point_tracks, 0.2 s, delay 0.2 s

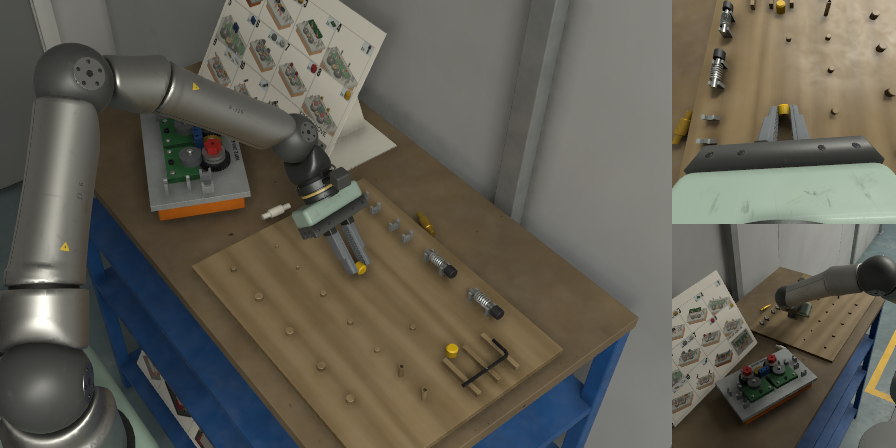R 33 62 1367, 44 88 17, -74 47 -48, 17. Base. Camera 1040, 0 -71 -71
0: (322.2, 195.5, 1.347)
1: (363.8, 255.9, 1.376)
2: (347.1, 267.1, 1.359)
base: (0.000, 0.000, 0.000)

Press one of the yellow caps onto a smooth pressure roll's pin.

0: (322.3, 197.3, 1.349)
1: (361.8, 258.8, 1.377)
2: (349.0, 267.4, 1.363)
